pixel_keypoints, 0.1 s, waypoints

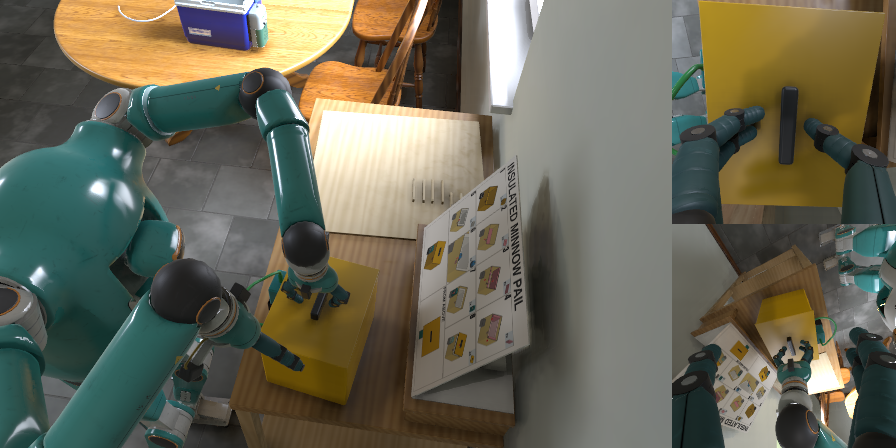R -120 165 796, 15 40 90, -87 -38 31, 126, tips 0 -75 146, 12 74 147, -12 74 147. L -34 143 1080, 6 47 88, 95 24 -19, 44, tips 0 29 145, 12 -27 146, -12 -36 146. Base. Camera 1942, 0 -64 -77

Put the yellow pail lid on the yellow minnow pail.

R386640500 L476561484496606486467594485t500501499i500500500m500506500 B500500500
